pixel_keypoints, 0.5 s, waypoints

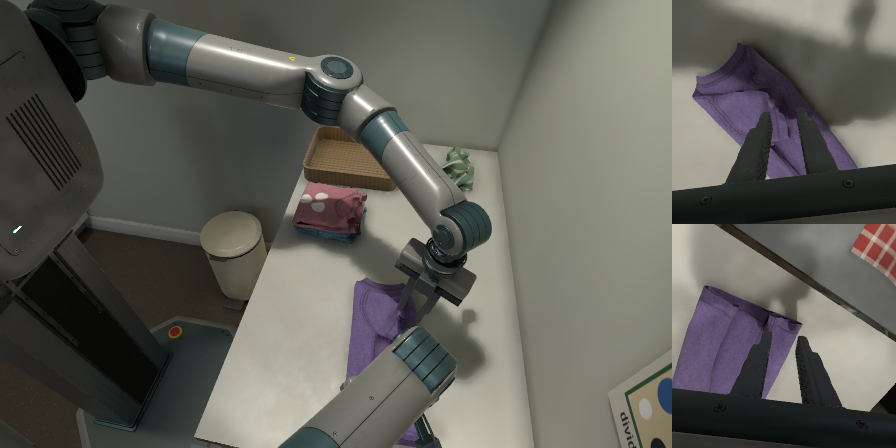R 47 331 656, -21 63 75, -96 1 -27, 30. L 154 174 785, -14 65 75, 81 51 -28, 30. Base. Camera 772, -1 -67 -74

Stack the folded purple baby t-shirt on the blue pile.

R520752498530773503509805489 L589601459582666453569634474 B500500500
